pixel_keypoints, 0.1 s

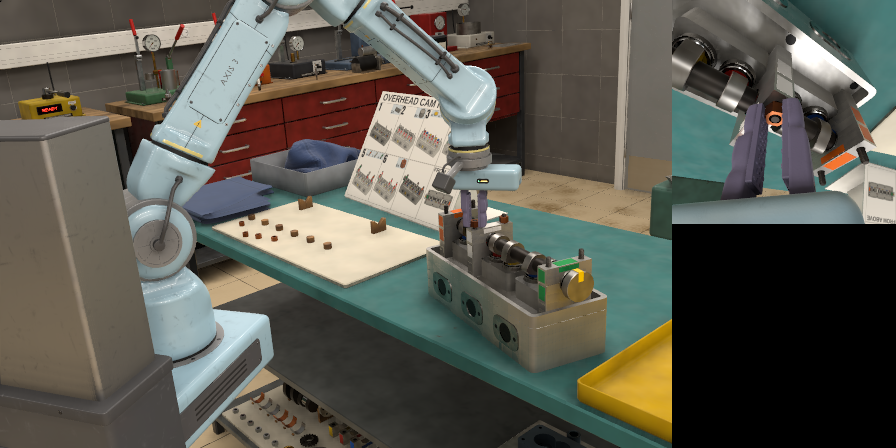R 218 -9 1127, 9 94 32, -92 -4 38, 12. Base. Camera 535, -9 -94 -32

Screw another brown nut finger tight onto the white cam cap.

R632380501640490502628488501 B500500500
